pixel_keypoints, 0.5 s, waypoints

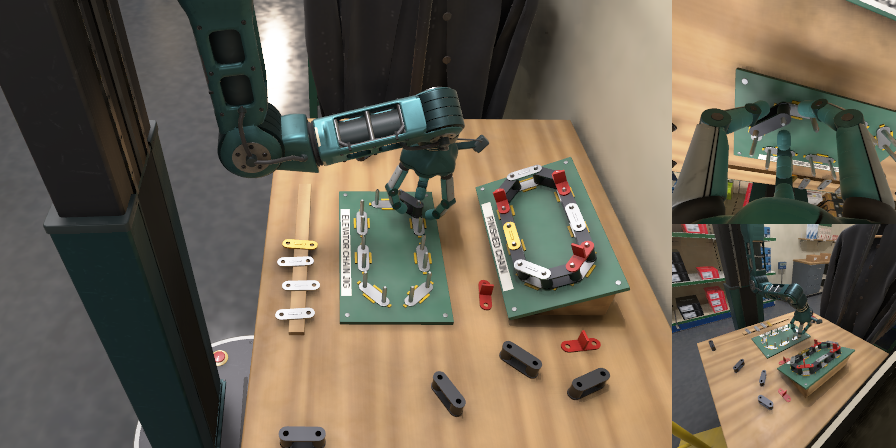R 145 -36 1048, -7 71 70, -25 66 -70, 39, tips 0 -28 153, 24 14 153, -24 14 153. Base. Camera 752, 1 -71 -70

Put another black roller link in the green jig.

R602397430593465439585502434t500500500i501500500m500500500 B500500500
